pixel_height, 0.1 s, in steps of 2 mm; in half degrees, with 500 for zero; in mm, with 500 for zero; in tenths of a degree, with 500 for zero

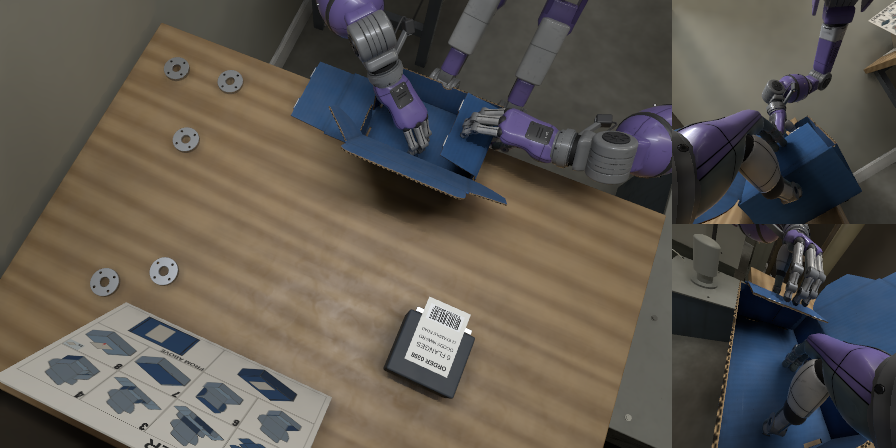R 137 975 503, 5 100 1, 57 -2 -82, 81, tips 15 -3 124, 21 92 126, 4 94 125, -13 94 122. L 273 905 450, -48 85 23, 77 53 -36, 60, tips 15 -10 125, 21 -85 126, 4 -85 125, -13 -88 121. Base. Camera 1792, -1 96 29, 100 1 0

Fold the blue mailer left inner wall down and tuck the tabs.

R405128403500500498485t500506501i500500500m500499501r500500500 L481135440496500492503t500503500i500499500m500500500r500501500 B500500500
